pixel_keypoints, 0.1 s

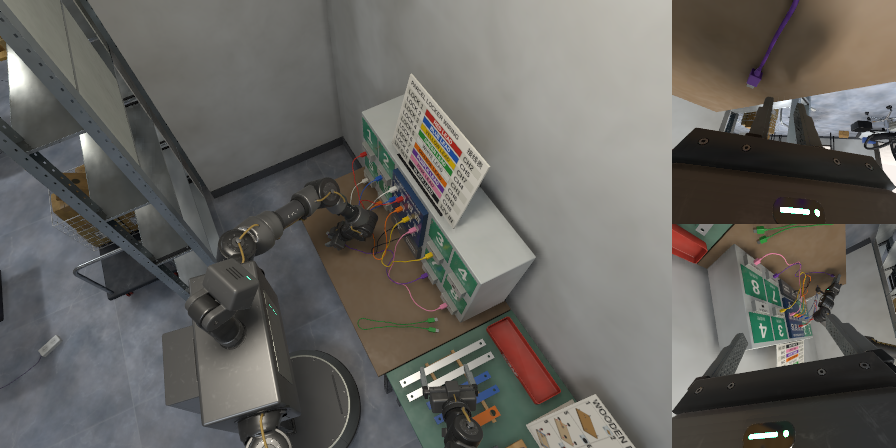R 303 411 1170, 2 -43 90, -99 8 6, 110. L -27 72 1798, -49 26 83, -30 84 -44, 30. Base. Camera 1643, -10 -49 -86

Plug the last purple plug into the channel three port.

R617770500 L508513508492524511497511509 B500500500
